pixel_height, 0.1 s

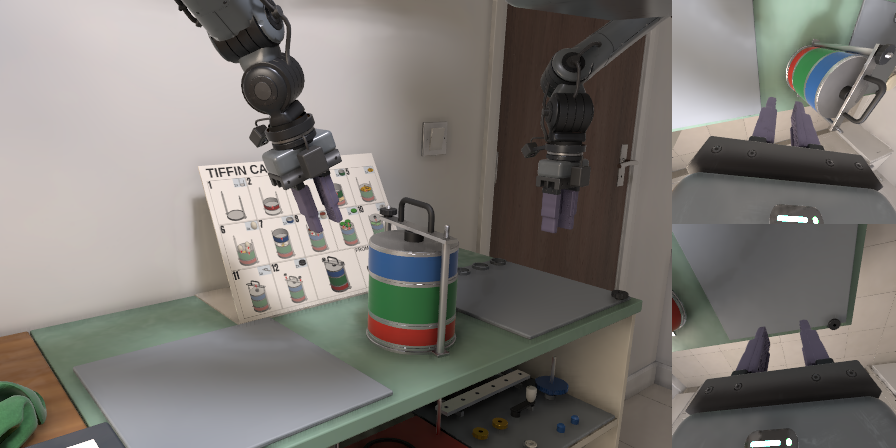R 424 252 1100, 0 100 0, 79 0 61, 44. L -15 191 855, 33 93 18, 81 -37 45, 24. Base. Camera 414, 0 23 97, 100 -1 0

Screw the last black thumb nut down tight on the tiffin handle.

R568228151500482500500 L323217223 B500500500
